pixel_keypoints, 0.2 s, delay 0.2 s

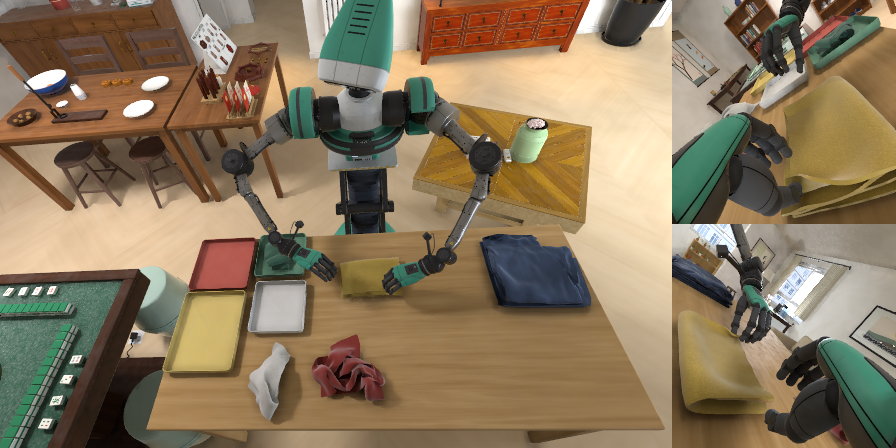R -26 173 1167, 58 70 41, 64 -8 -77, 37, tips 15 21 124, 21 72 125, 4 73 126, -13 73 122, -28 75 109. L 204 213 1157, -24 64 73, 96 3 29, 31, tips 15 -24 125, 21 -70 126, 4 -70 125, -13 -70 121, -28 -73 109. Base. Camera 1108, -9 -61 -79

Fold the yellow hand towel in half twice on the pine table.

Rt500500500i500500500m500501501r500500500l500499500 L570561502562587500552588504t500492500i500509500m500508500r500508500l500508500 B500500500
